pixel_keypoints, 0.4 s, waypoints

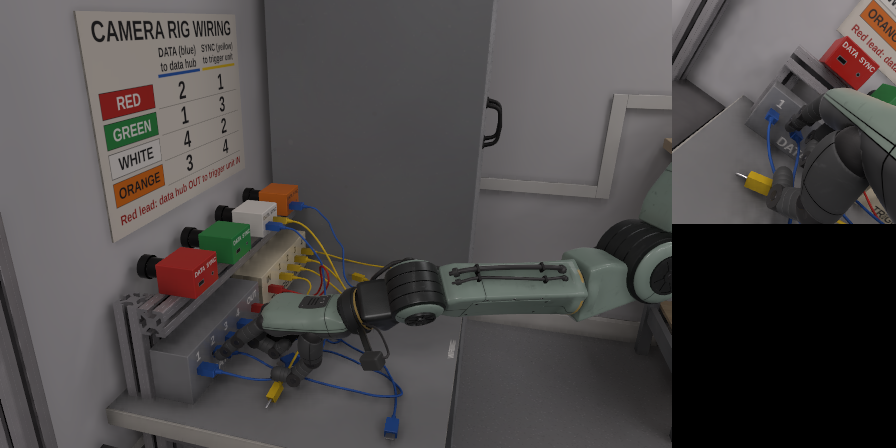R -104 220 782, -41 80 44, -87 -48 7, 29, tips 23 41 128, 27 128 148, 8 52 87, -13 48 78. Camera 512, 0 -93 -36

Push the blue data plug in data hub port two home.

R461631487444731488417708488t499501500i497489503m500500500r500500500
